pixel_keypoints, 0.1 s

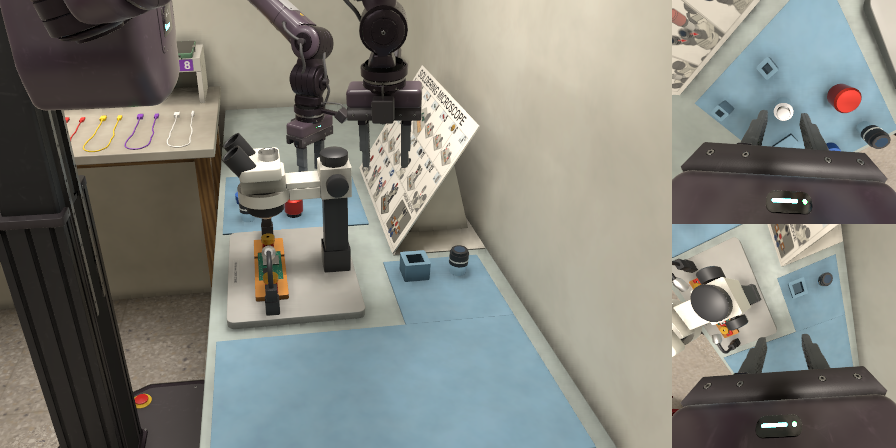R 79 -105 982, 5 85 52, 99 2 -14, 50. L -58 -129 1421, 0 87 49, -61 39 -69, 46. Base. Camera 655, -1 -87 -49

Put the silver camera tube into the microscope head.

R552307510533411516576413506 L473345501465425501483411501 B500500500
